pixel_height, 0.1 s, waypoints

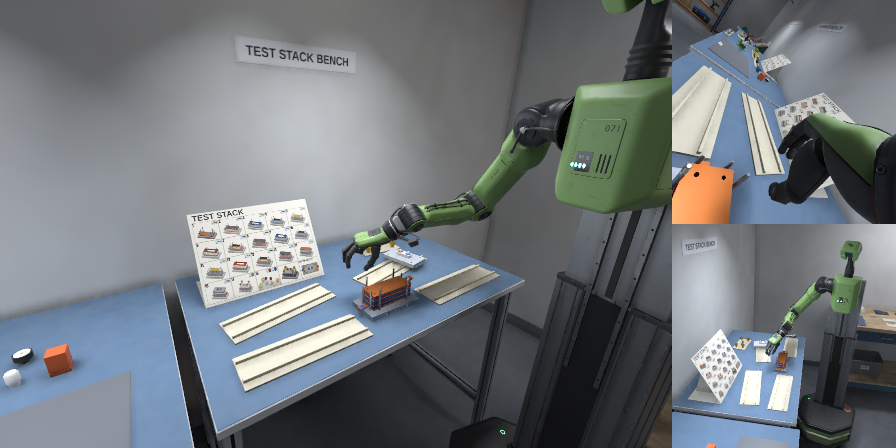R 71 434 868, -30 94 14, -95 -28 -10, 44, tips 15 18 124, 24 76 125, 7 76 125, -10 40 66. Base. Camera 559, 0 32 95, 100 -1 0

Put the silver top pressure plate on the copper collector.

R361264104501487502493t500507500i500497500m500497500r500500500 B500500500
